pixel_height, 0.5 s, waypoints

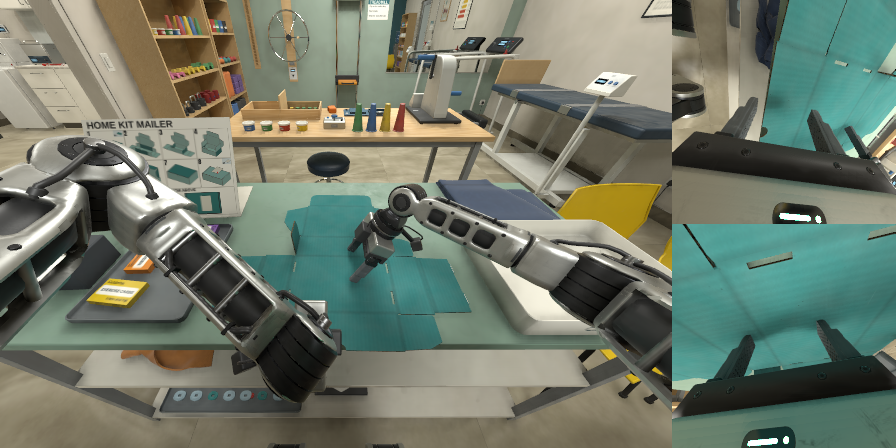R 45 433 370, -47 88 0, 1 0 -100, 87. L -36 427 187, 0 88 47, 1 -47 88, 70. Base. Head 0 40. Camera 451, 0 64 77, 100 0 0

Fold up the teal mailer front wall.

R353265005500500499501 L315320039499499500500 B500500500 E500500
